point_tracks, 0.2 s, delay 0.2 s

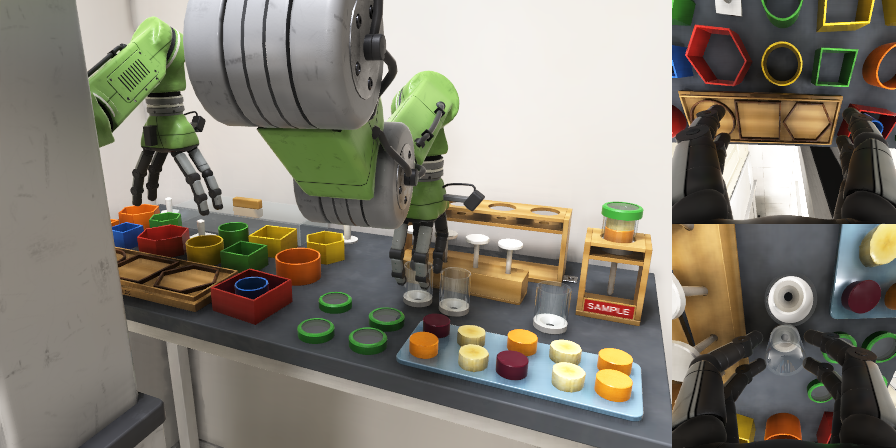R 130 72 840, 2 95 31, -45 29 -85, 45, tips 18 -31 147, 18 30 146, -18 30 146, -18 -30 146. L -277 -41 942, 2 95 31, 90 12 -43, 126, tips 18 74 147, 18 -74 147, -18 -74 147, -18 74 147. Base. Camera 387, -2 -95 -31
0: (420.9, 194.9, 0.802)
1: (425.3, 262.4, 0.868)
2: (411.8, 277.6, 0.812)
3: (0.018, -0.031, 0.147)
4: (0.018, 0.030, 0.146)
5: (-0.018, 0.030, 0.146)
6: (-0.018, -0.030, 0.146)
10: (167.4, 130.2, 0.904)
11: (209.1, 203.9, 0.911)
12: (144.0, 195.4, 0.973)
13: (0.018, 0.074, 0.147)
14: (0.018, -0.074, 0.147)
15: (-0.018, -0.074, 0.147)
16: (-0.018, 0.074, 0.147)
base: (0.000, 0.000, 0.000)

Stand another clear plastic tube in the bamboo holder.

0: (420.5, 194.6, 0.803)
1: (423.7, 263.3, 0.863)
2: (412.7, 276.0, 0.817)
3: (0.018, -0.025, 0.147)
4: (0.018, 0.024, 0.146)
5: (-0.018, 0.024, 0.146)
6: (-0.018, -0.026, 0.146)
10: (167.5, 130.2, 0.904)
11: (209.1, 204.0, 0.911)
12: (144.1, 195.4, 0.973)
